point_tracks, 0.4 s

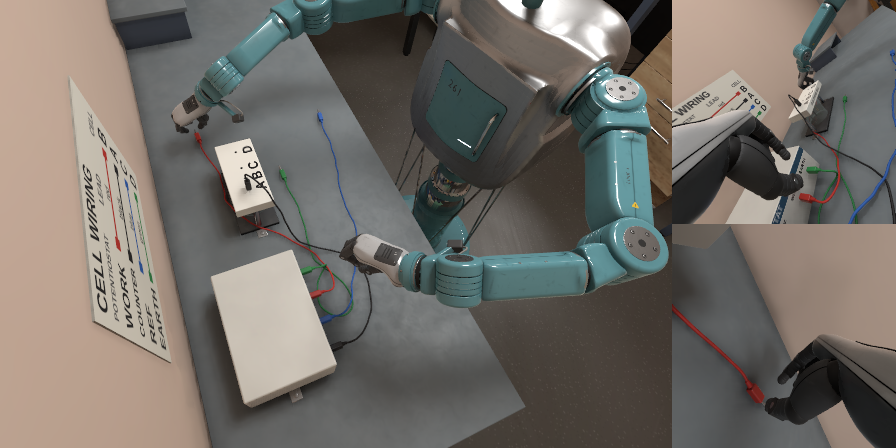R -393 -264 1029, -23 14 96, -90 35 -27, 13, tips 15 27 124, 15 67 125, 7 43 74. L 38 74 728, -36 32 88, 81 58 12, 13, tips 15 -27 125, 15 -66 125, 7 -44 74. Base. Camera 1711, 6 -50 -87
0: (185.5, 108.0, 0.913)
1: (198.0, 125.2, 1.033)
2: (186.2, 128.6, 1.025)
3: (0.015, 0.027, 0.124)
4: (0.015, 0.067, 0.125)
5: (0.007, 0.043, 0.074)
10: (383.3, 244.6, 0.623)
11: (361.1, 266.1, 0.730)
12: (347.5, 256.4, 0.726)
13: (0.015, -0.027, 0.125)
14: (0.015, -0.066, 0.125)
15: (0.007, -0.044, 0.074)
base: (0.000, 0.000, 0.000)

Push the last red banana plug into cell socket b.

0: (188.5, 115.8, 0.931)
1: (200.5, 131.9, 1.051)
2: (188.9, 135.3, 1.042)
4: (0.015, 0.066, 0.125)
5: (0.007, 0.044, 0.073)
10: (383.3, 244.7, 0.623)
11: (361.0, 266.1, 0.730)
12: (347.6, 256.5, 0.726)
